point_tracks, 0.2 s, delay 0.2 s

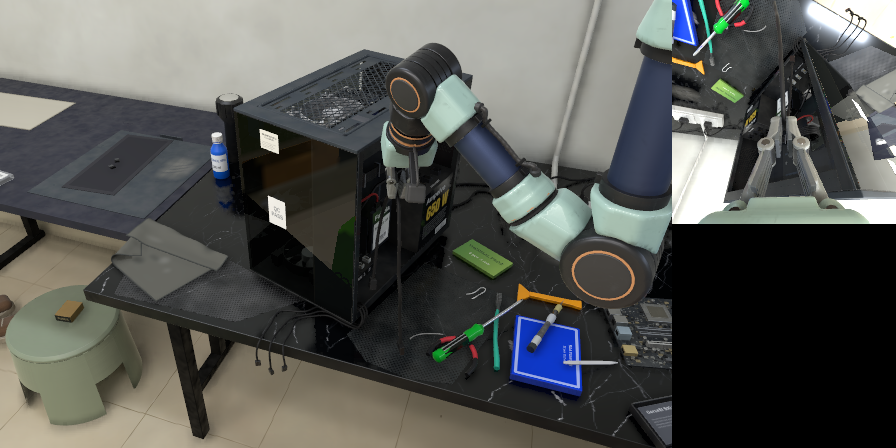R 99 -58 887, -4 51 86, -100 3 -7, 5. Base. Camera 789, 1 -82 -58
0: (408.5, 138.2, 0.784)
1: (404.6, 186.3, 0.888)
2: (389.0, 186.7, 0.886)
base: (0.000, 0.000, 0.000)

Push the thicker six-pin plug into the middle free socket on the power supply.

0: (408.5, 138.2, 0.784)
1: (403.0, 186.3, 0.888)
2: (390.6, 186.6, 0.887)
